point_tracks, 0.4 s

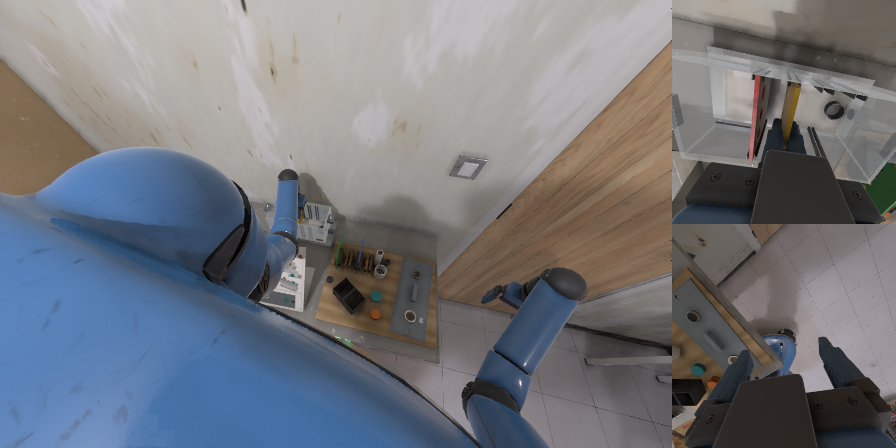R 516 265 693, 0 57 82, 79 50 -35, 94. L -178 -42 1025, 0 57 82, 97 18 -13, 9. Base. Head 38 55. Camera 936, 0 -57 -82
0: (529.3, 296.7, 0.595)
1: (482.9, 297.1, 0.713)
2: (521.7, 320.7, 0.673)
10: (291.9, 196.3, 0.926)
11: (299.1, 214.3, 1.023)
12: (293.1, 213.2, 1.027)
base: (0.000, 0.000, 0.000)
head: (0.663, 0.960)

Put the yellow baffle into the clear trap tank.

0: (529.4, 296.8, 0.595)
1: (483.0, 297.1, 0.713)
2: (521.7, 320.7, 0.673)
10: (292.3, 197.9, 0.934)
11: (298.5, 215.5, 1.031)
12: (294.4, 214.7, 1.034)
base: (0.000, 0.000, -0.001)
